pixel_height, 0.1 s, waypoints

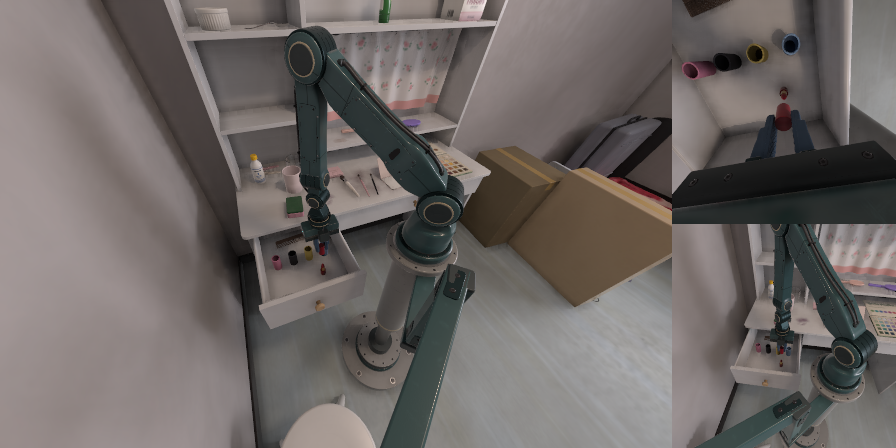R -50 609 481, 0 100 0, 93 0 36, 21. Camera 774, 0 72 70, 100 0 0

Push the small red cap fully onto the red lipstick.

R321257104500500500479
